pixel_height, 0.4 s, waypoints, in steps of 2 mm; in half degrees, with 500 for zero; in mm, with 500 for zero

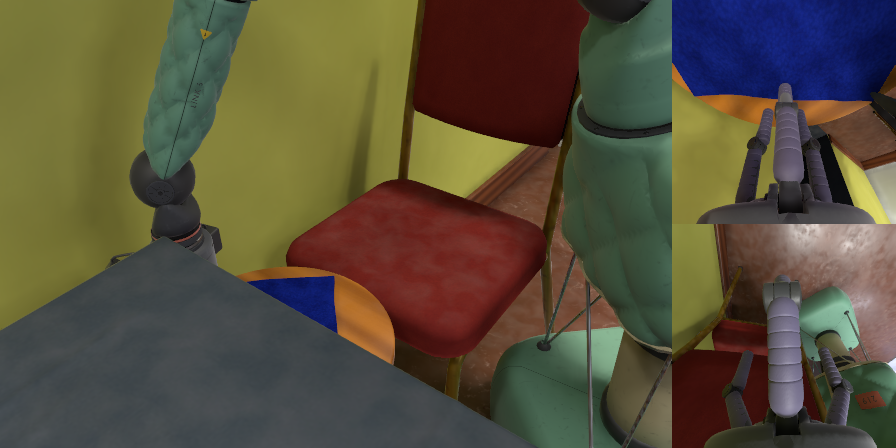R 428 442 1245, 0 100 0, 100 0 8, 102. L -230 609 657, 0 100 0, 55 0 -84, 33. Camera 1118, -3 56 83, 100 6 0

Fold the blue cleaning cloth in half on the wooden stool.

R560045338500500500500 L203336242500500500492
